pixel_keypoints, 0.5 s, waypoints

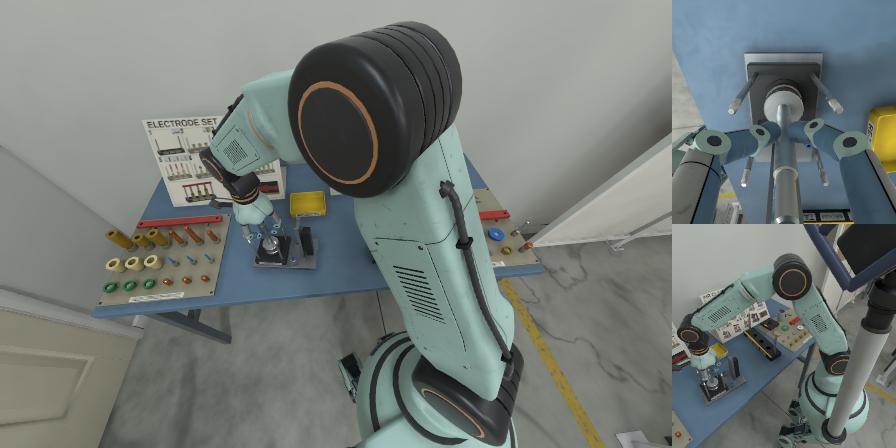R -202 21 635, 1 57 82, 53 -70 48, 9, tips 0 -12 146, 10 6 146, -12 7 146. Base. Head -24 54. Camera 1520, 0 -58 -81

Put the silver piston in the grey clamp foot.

R415470503424518499433503506t500494501i505503501m495503501
